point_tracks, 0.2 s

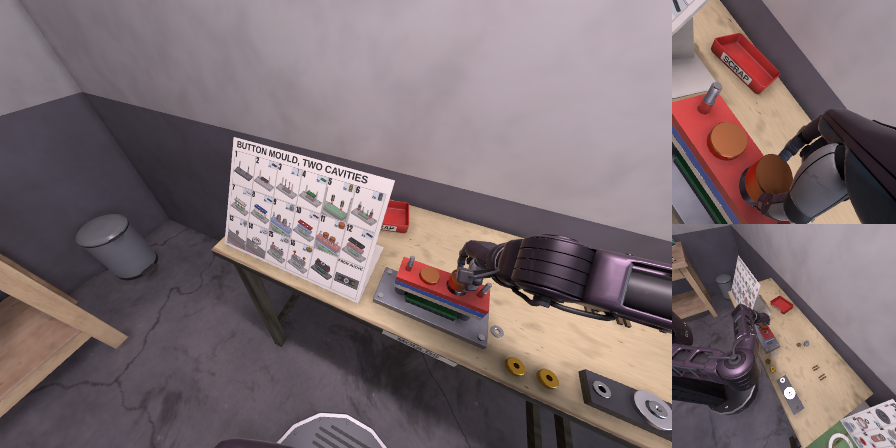R 247 101 475, 0 69 72, 15 -71 68, 22, tips 13 16 104, 13 62 105, 5 38 52, -9 35 47, -18 35 43. Base. Camera 562, 0 -69 -72
0: (491.4, 234.4, 0.388)
1: (465.3, 285.1, 0.461)
2: (460.8, 266.4, 0.489)
3: (0.013, 0.016, 0.104)
4: (0.013, 0.062, 0.105)
5: (0.005, 0.038, 0.052)
6: (-0.009, 0.035, 0.047)
7: (-0.018, 0.035, 0.043)
base: (0.000, 0.000, 0.000)

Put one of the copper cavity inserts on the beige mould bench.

0: (491.3, 234.3, 0.388)
1: (464.5, 281.5, 0.466)
2: (461.6, 269.5, 0.484)
3: (0.015, 0.031, 0.101)
4: (0.014, 0.047, 0.101)
6: (-0.009, 0.036, 0.046)
7: (-0.018, 0.034, 0.043)
